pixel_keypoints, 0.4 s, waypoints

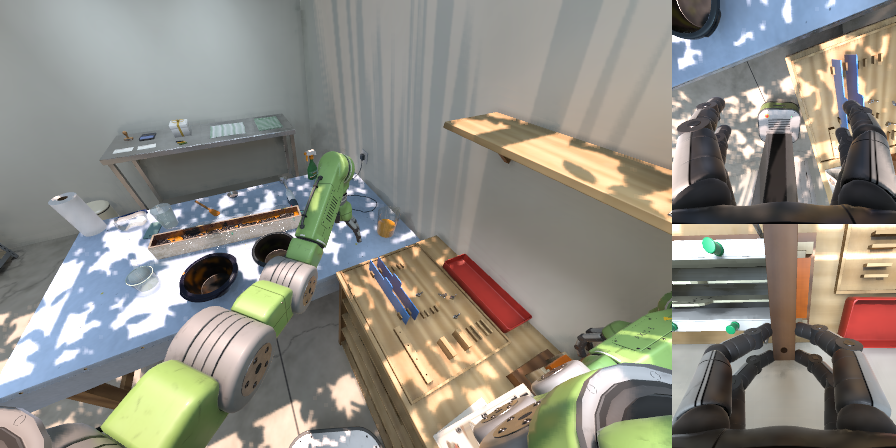R 684 353 590, 0 73 68, -41 -62 67, 20, tips 18 -18 146, 18 18 146, -18 18 146, -18 -18 146. L 1 41 751, 0 73 68, 100 -4 4, 126, tips 18 74 147, 18 -74 147, -18 -74 147, -18 74 147. Base. Camera 837, 0 -73 -68

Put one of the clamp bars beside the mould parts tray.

R712620624690656618682644598t500517493i500475488m500473488r500527488 L499475501521515500478518501 B500500500
